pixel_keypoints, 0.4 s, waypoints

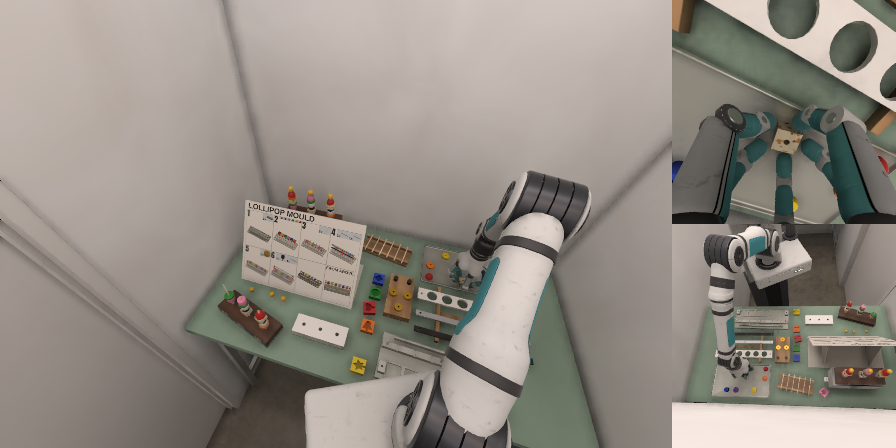R 462 203 995, 0 70 72, -73 -49 48, 38, tips 0 -27 147, 26 -8 147, 16 22 147, -16 22 147, -26 -8 147. Base. Camera 878, 0 -70 -72

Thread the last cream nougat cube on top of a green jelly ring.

R638552500632588502619576497t500506500i495502500m498497500r503495500l506502500 B500500500
